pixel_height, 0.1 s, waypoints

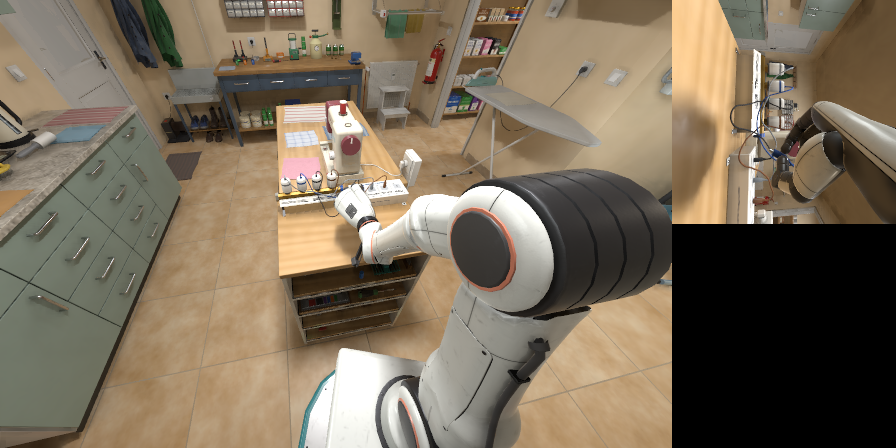R 79 554 626, 33 45 83, -79 -36 50, 0, tips 25 51 155, 26 78 157, 9 64 89, -14 61 80, -31 60 72. Camera 686, 0 74 68, 100 0 0

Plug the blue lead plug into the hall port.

R361198134504495497501t501505497i501495497m500499501r500500500l501500500
